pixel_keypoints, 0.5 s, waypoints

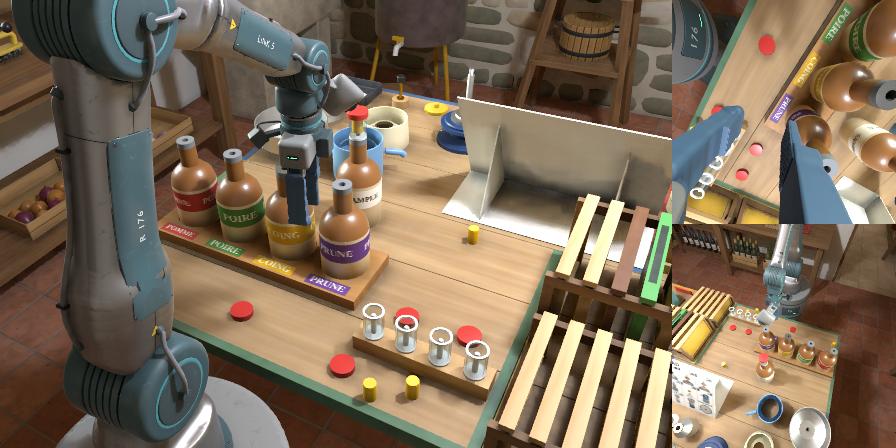R -46 -41 1043, 4 76 64, 23 -63 74, 48. Base. Camera 829, -4 -79 -61

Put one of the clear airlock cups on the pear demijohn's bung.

R523443451520554451530514453 B500500500
